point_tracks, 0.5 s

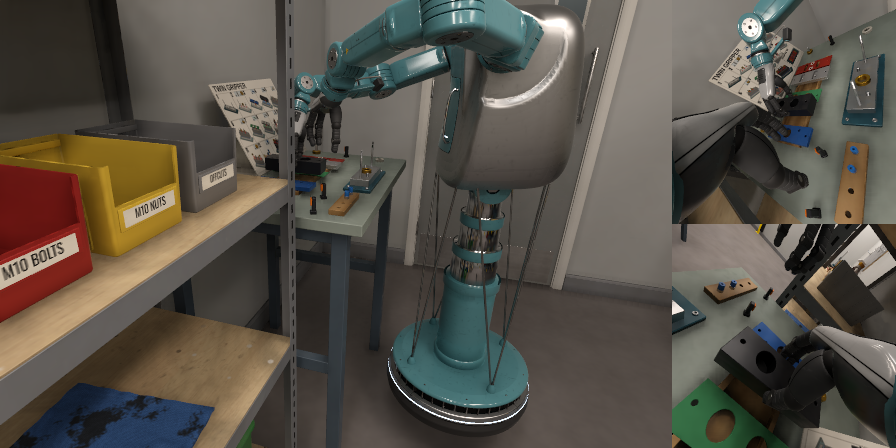R -118 -189 1234, -2 92 38, -25 36 -90, 50, tips 15 15 125, 24 80 126, 6 80 125. L -26 -197 1031, -2 92 40, 55 34 -76, 66, tips 15 -6 124, 21 -87 126, 4 -88 125. Base. Camera 1210, 3 -93 -37
0: (294.3, 116.6, 1.188)
1: (298.7, 155.8, 1.265)
2: (290.7, 161.2, 1.203)
3: (0.015, 0.015, 0.125)
4: (0.024, 0.080, 0.126)
5: (0.006, 0.080, 0.125)
10: (324.9, 91.6, 0.984)
11: (334.0, 146.2, 0.998)
12: (315.3, 139.3, 1.064)
13: (0.015, -0.006, 0.124)
14: (0.021, -0.087, 0.126)
15: (0.004, -0.088, 0.125)
base: (0.000, 0.000, 0.000)

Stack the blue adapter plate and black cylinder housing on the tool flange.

0: (303.5, 112.5, 1.243)
1: (306.9, 150.9, 1.313)
2: (300.2, 154.6, 1.264)
3: (0.016, 0.036, 0.121)
4: (0.023, 0.068, 0.124)
5: (0.007, 0.068, 0.123)
10: (311.8, 94.5, 1.009)
11: (318.2, 148.2, 1.019)
12: (305.8, 140.5, 1.094)
13: (0.015, -0.005, 0.124)
14: (0.021, -0.089, 0.125)
15: (0.004, -0.089, 0.125)
